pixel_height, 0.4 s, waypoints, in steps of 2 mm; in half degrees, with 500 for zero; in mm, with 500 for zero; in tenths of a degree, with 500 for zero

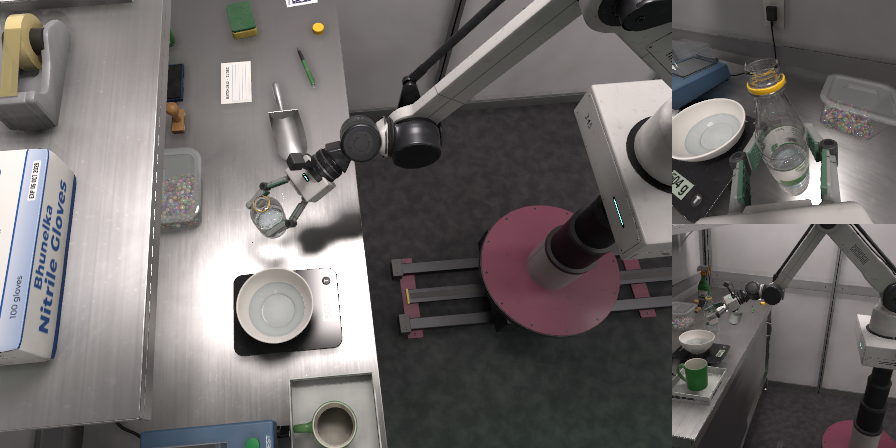R -156 935 406, -77 45 -45, -57 -16 81, 56. Base. Camera 1964, -1 92 39, 100 1 0

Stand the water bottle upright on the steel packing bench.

R263217505479499498491
